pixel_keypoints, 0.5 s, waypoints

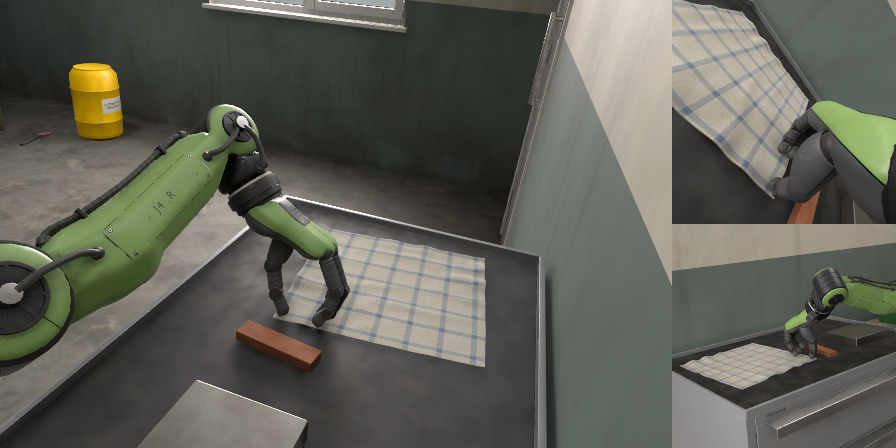R -42 103 617, -8 98 20, 99 10 -14, 33, tips 13 24 123, 20 72 125, 4 71 125, -12 72 122. Camera 391, 8 -89 -46

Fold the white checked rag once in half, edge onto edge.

R476489503462629498477632505t506534487i500480494m500489497r500495500
